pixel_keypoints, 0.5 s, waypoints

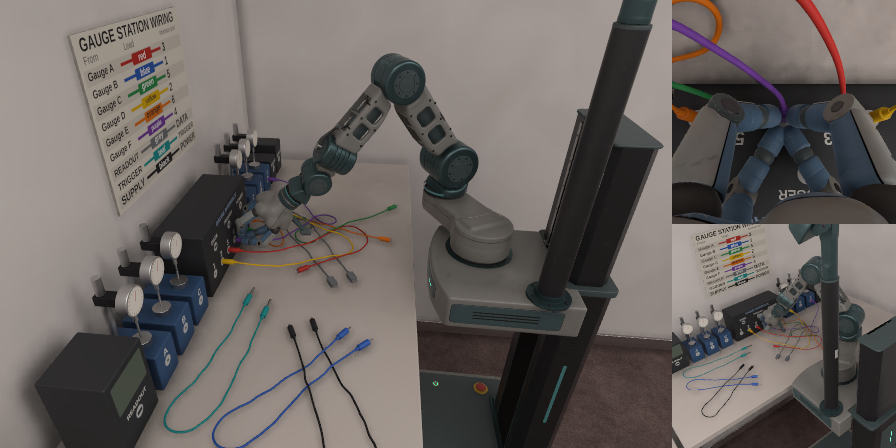R -239 27 1197, -74 53 42, -55 -11 -83, 6, tips 0 -17 155, 16 0 155, 0 9 152, -10 0 152. Base. Camera 1566, 0 -85 -52

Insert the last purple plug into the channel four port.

R437476500409513497403513503t500515492i478500487m500487492r514500492
